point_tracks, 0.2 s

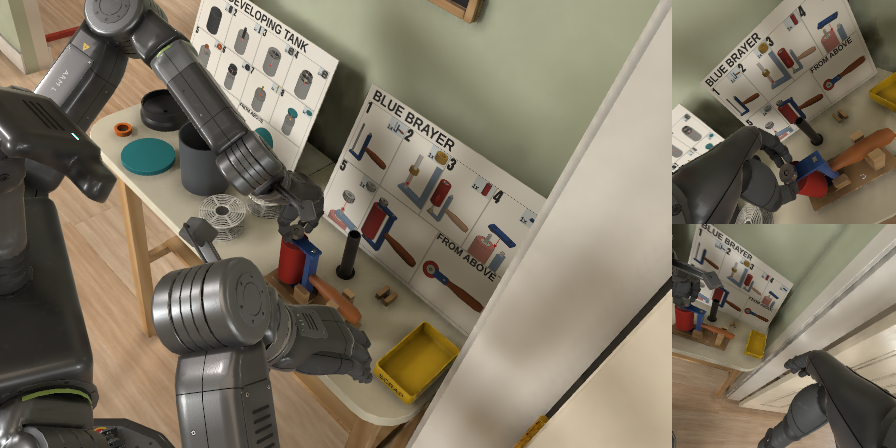R -39 162 645, -15 68 72, 89 -23 40, 96, tips 15 -12 123, 21 106 124, 4 106 125, -13 107 122, -28 104 102. L -67 9 1007, -15 68 72, -69 45 -57, 26, tips 15 -26 124, 24 -66 125, 6 -67 125, -10 -40 66, -21 -39 59. Base. Camera 887, 15 -68 -72
0: (312.9, 306.6, 0.559)
1: (250.8, 386.9, 0.622)
2: (346.1, 351.9, 0.668)
3: (0.015, -0.012, 0.123)
4: (0.021, 0.106, 0.124)
5: (0.004, 0.106, 0.125)
6: (-0.013, 0.107, 0.122)
7: (-0.028, 0.104, 0.102)
10: (303.6, 177.2, 0.920)
11: (286.4, 234.4, 0.994)
12: (305.7, 222.2, 1.020)
13: (0.015, -0.026, 0.124)
14: (0.024, -0.066, 0.125)
15: (0.006, -0.067, 0.125)
16: (-0.010, -0.040, 0.066)
17: (-0.021, -0.039, 0.059)
base: (0.000, 0.000, 0.000)

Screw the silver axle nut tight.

0: (312.6, 306.1, 0.559)
1: (250.5, 386.3, 0.622)
2: (345.8, 351.4, 0.668)
10: (303.8, 177.3, 0.920)
11: (288.1, 233.3, 0.996)
12: (304.3, 223.4, 1.017)
13: (0.015, -0.031, 0.124)
14: (0.024, -0.061, 0.125)
15: (0.006, -0.062, 0.125)
16: (-0.010, -0.040, 0.067)
